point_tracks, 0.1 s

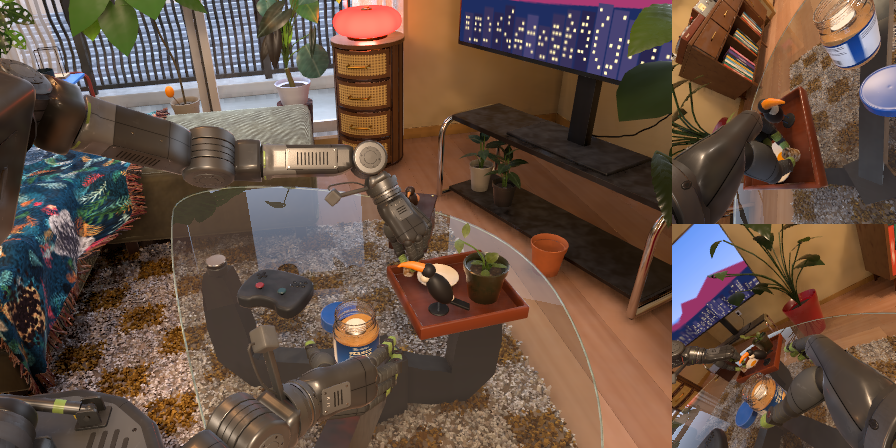R 22 177 759, 8 -19 98, 100 -2 -8, 96, tips 15 -12 123, 21 106 124, 4 106 126, -13 107 122, -29 104 102. L 145 79 1063, 21 79 57, -52 -41 75, 5, tips 15 -33 124, 15 -61 125, 7 -45 63, -10 -43 55, -22 -42 51. Camera 680, -6 -86 -51
0: (345.4, 387.2, 0.642)
1: (310.2, 346.0, 0.764)
2: (390.8, 345.6, 0.754)
3: (0.015, -0.012, 0.123)
4: (0.021, 0.106, 0.124)
5: (0.004, 0.106, 0.126)
6: (-0.013, 0.107, 0.122)
7: (-0.029, 0.104, 0.102)
10: (398.7, 214.3, 0.994)
11: (403.4, 259.2, 1.073)
12: (411.1, 264.9, 1.054)
13: (0.015, -0.033, 0.124)
14: (0.015, -0.061, 0.125)
15: (0.007, -0.045, 0.063)
16: (-0.010, -0.043, 0.055)
17: (-0.022, -0.042, 0.051)

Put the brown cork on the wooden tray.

4: (0.021, 0.106, 0.125)
7: (-0.028, 0.104, 0.102)
10: (398.7, 214.3, 0.994)
11: (404.2, 259.8, 1.071)
12: (410.4, 264.3, 1.056)
13: (0.016, -0.047, 0.119)
14: (0.017, -0.047, 0.120)
15: (0.006, -0.045, 0.063)
16: (-0.010, -0.044, 0.055)
17: (-0.021, -0.042, 0.051)
